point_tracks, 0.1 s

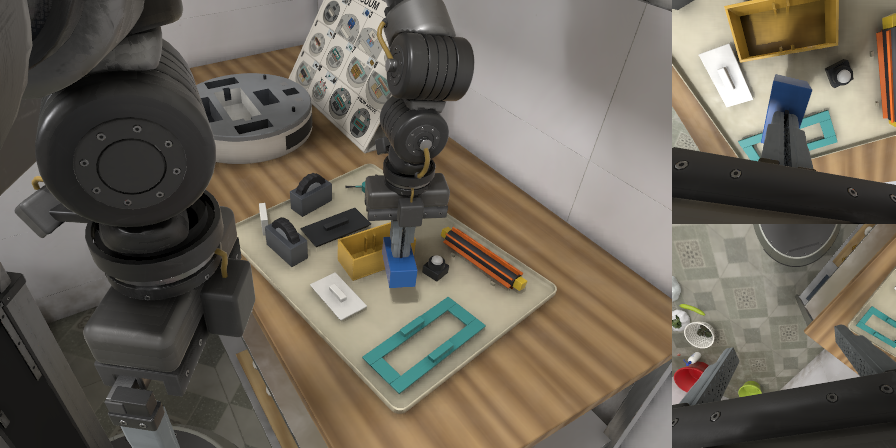R -97 112 382, 0 76 65, 16 -64 75, 110. L 98 36 813, 0 77 64, 100 -4 5, 3. Base. Camera 668, 0 -76 -64
0: (165.0, 259.6, 0.305)
1: (162.8, 470.0, 0.333)
2: (227.0, 311.0, 0.431)
10: (406.4, 181.9, 0.737)
11: (407.3, 246.2, 0.814)
12: (392.1, 246.9, 0.813)
base: (0.000, 0.000, 0.000)

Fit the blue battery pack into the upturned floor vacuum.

0: (164.3, 259.1, 0.305)
1: (162.3, 469.6, 0.333)
2: (226.7, 310.7, 0.431)
10: (398.6, 153.3, 0.734)
11: (399.0, 220.4, 0.811)
12: (386.0, 221.1, 0.810)
base: (0.000, 0.000, 0.001)
